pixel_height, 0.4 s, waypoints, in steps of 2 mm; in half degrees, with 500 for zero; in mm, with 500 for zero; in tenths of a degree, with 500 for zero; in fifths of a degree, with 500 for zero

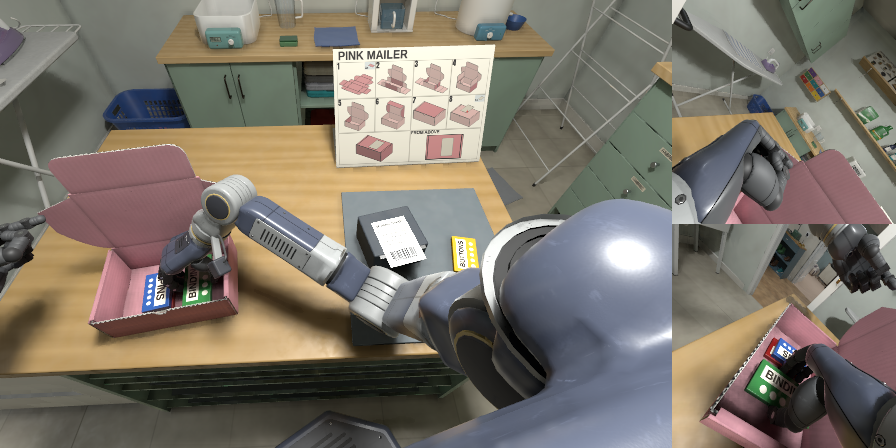R -284 580 302, -3 100 0, -97 -3 -24, 49, tips 15 14 124, 20 78 125, 4 78 125, -13 79 121, -27 75 109. L -473 393 309, 56 6 83, 83 -12 -55, 0, tips 21 -44 80, 17 -47 124, 6 -44 74, -10 -40 66, -23 -39 60. Base. Head -32 52. Camera 1470, 0 79 62, 100 0 0

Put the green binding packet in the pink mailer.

R197283441500500500485t501517497i501491499m500494499r500499500l500500500 L036222539t501499500i500499500m500500500r500500500l500500500 B500500500 E500500
